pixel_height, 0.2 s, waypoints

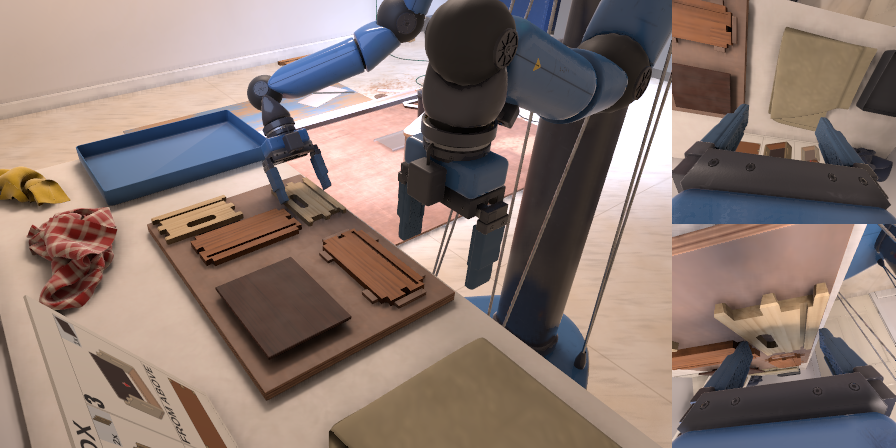R -71 572 969, 37 74 -56, 83 0 56, 94. L 113 350 464, 0 100 0, 57 0 -82, 94. Base. Camera 617, 0 56 83, 100 1 0

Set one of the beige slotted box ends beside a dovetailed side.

R304192040 B500500500
